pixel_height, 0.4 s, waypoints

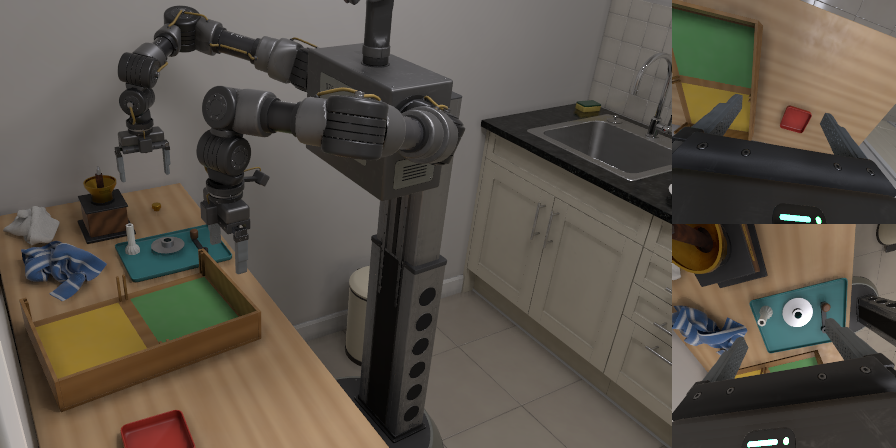R -483 785 1646, 0 100 0, 87 0 49, 109. L -178 683 1095, 0 100 0, 53 0 -85, 110. Base. Camera 1010, 2 49 87, 100 -5 0

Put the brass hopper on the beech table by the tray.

R097155236501500500501 L227251326
